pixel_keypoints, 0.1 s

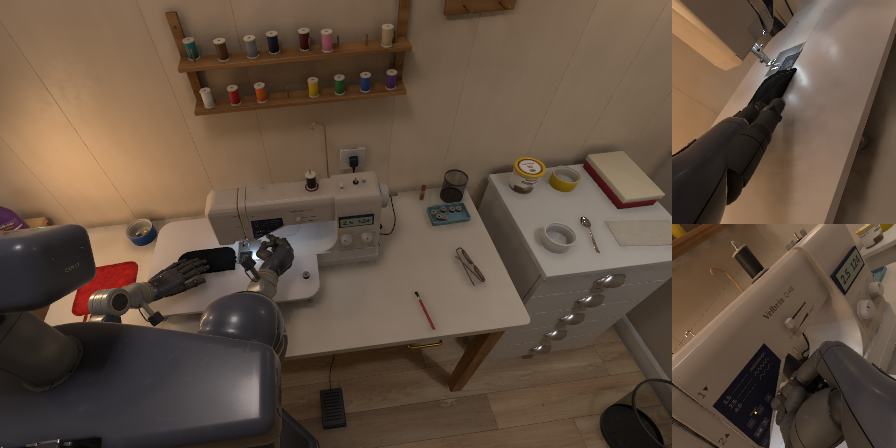R -188 39 1046, -45 -49 74, 88 -39 28, 0, tips 21 44 80, 18 47 124, 6 43 74, -10 40 66, -22 38 60. L -441 209 1089, 7 50 86, -53 75 -39, 29, tips 56 -104 74, 27 -143 96, 4 -154 101, -18 -145 98, -40 -123 85. Base. Camera 1749, -4 -64 -77

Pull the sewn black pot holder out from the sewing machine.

R448555500t500500500i500501501m500500500r500500500l500500500 L330587497345619498354601495t500500500i500500501m501506506r500500500l500500500 B500500500
